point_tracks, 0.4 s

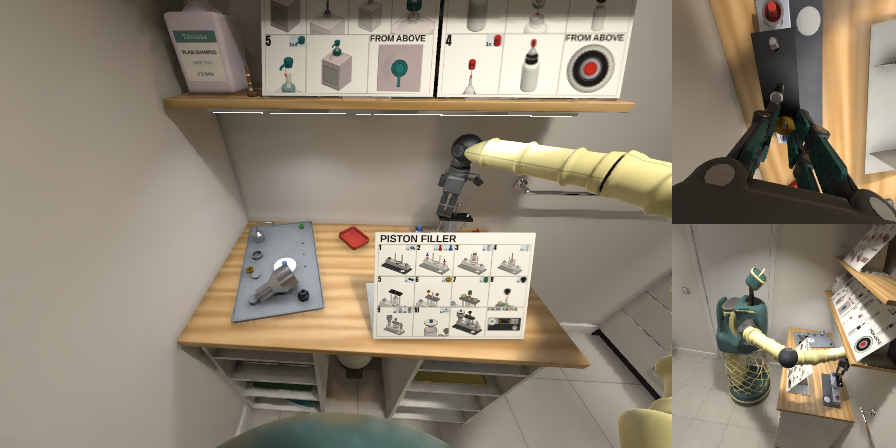R 411 -54 844, 0 79 61, -48 53 -70, 22. Base. Camera 641, 0 -79 -61
0: (454.2, 179.7, 0.771)
1: (444.7, 206.1, 0.859)
2: (443.2, 211.5, 0.830)
base: (0.000, 0.000, 0.000)

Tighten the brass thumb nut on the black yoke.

0: (454.6, 179.7, 0.771)
1: (445.6, 206.8, 0.854)
2: (442.9, 210.7, 0.833)
